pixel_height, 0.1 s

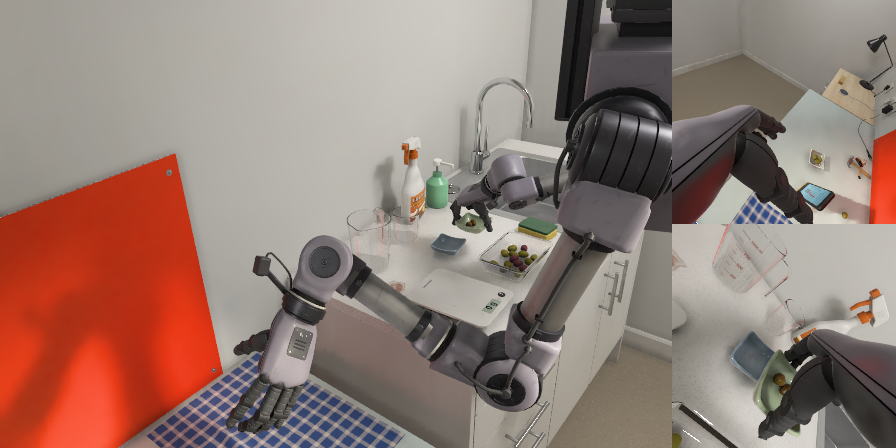R 324 761 1402, 15 96 22, -80 -2 61, 80, tips 14 -4 125, 25 96 127, 5 87 125, -12 42 57, -27 39 52. L -183 584 626, -70 69 17, -8 -32 94, 96, tips 15 12 123, 26 -105 124, 5 -106 125, -16 -106 122, -40 -102 103. Base. Camera 851, -3 47 88, 100 7 0

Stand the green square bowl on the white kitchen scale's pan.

R468229089499481501485t500515502i500497500m500490498r500500500l500501499 L239383267
